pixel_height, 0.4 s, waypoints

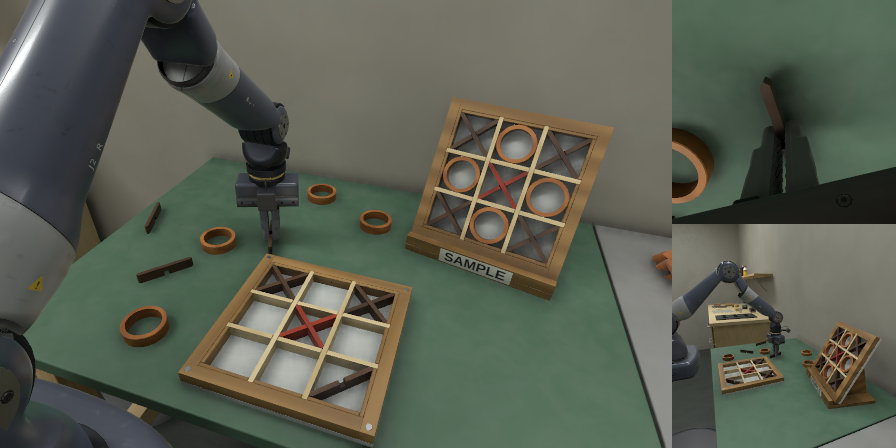R -116 485 668, 0 100 -1, 100 1 7, 6. Base. Camera 506, 1 57 82, 100 -2 0

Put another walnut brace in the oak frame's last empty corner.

R266220068501514500494 B500500500
